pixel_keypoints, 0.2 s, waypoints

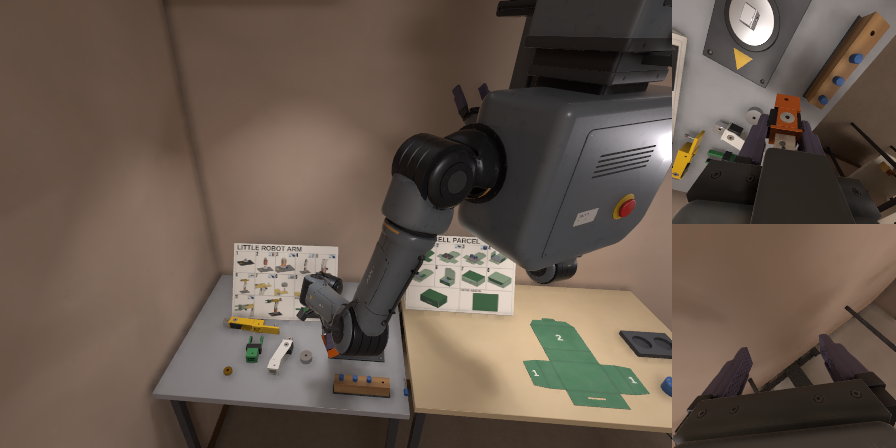R 420 -419 1060, -26 -95 18, -92 19 -35, 94. L -24 372 1097, -1 89 45, 27 43 -86, 44. Base. Camera 1017, 1 -87 -50

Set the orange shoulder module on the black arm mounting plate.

R645350500 L496622503495673512495654504 B500500500
